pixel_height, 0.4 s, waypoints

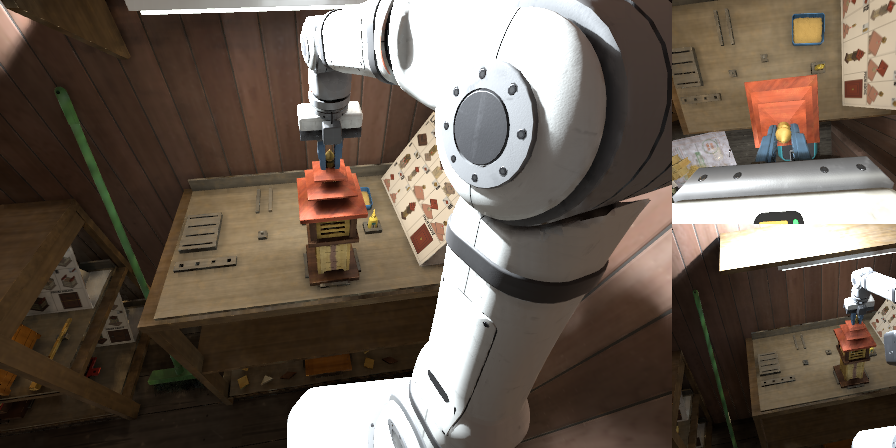R -13 350 511, -1 99 11, 99 0 12, 18. Head -6 46. Camera 722, 0 72 69, 100 0 0

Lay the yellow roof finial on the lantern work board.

R329162368511500502482 E500500
